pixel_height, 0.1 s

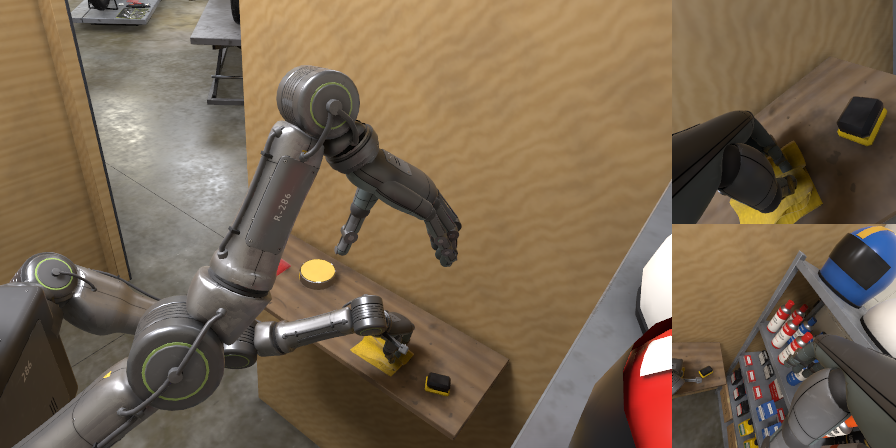R 103 450 574, 0 100 0, 100 0 10, 114, tips 18 -13 147, 25 124 148, 5 125 149, -15 125 145, -33 123 122. L 210 1063 893, 0 100 0, -67 0 -74, 0, tips 19 -45 146, 21 -65 147, 8 -54 74, -12 -50 67, -26 -50 60. Camera 1081, 3 59 81, 100 -6 0

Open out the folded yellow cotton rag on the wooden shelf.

R391244630500500500500 L393355016500500501500t501484494i502515494m500500500r500499499l501500500
